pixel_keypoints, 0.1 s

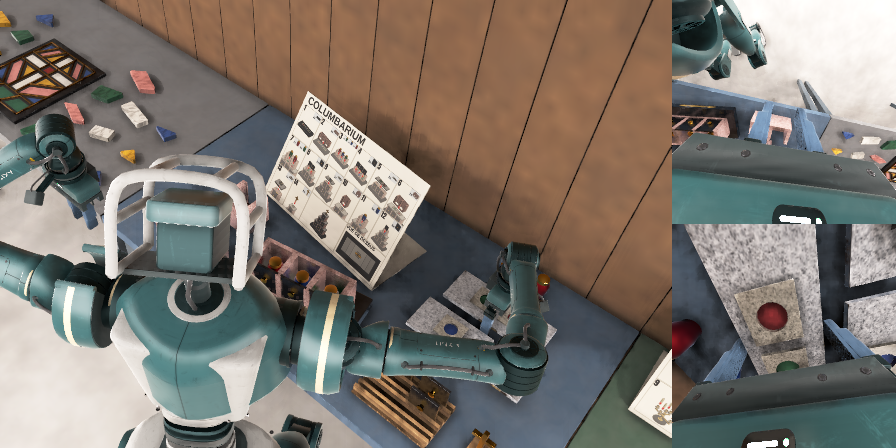R 373 207 1538, -4 66 75, -65 55 -52, 105. L -489 -13 1307, -4 66 75, -77 -50 40, 31. Base. Camera 1308, 4 -65 -75

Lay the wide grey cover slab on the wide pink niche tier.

R672587500670615493650650507 L234423500 B500500500
